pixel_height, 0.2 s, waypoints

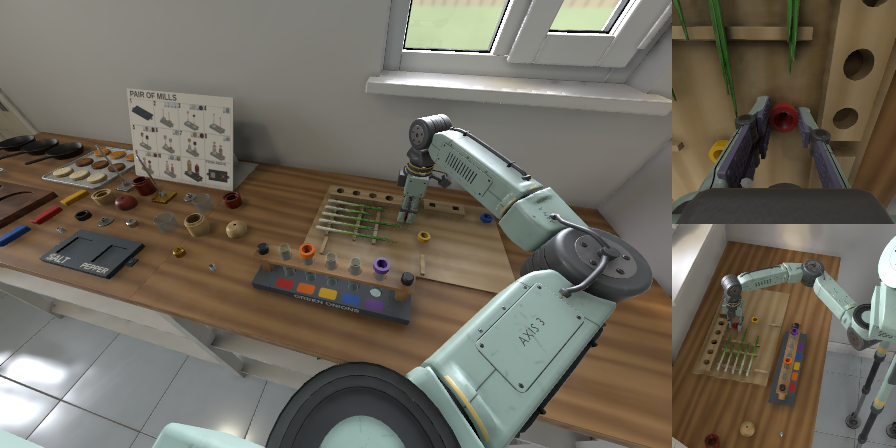R 213 468 516, 0 100 0, 25 0 97, 30. Base. Camera 500, 0 71 71, 100 0 0

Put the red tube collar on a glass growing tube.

R407206055500501499496 B500500500
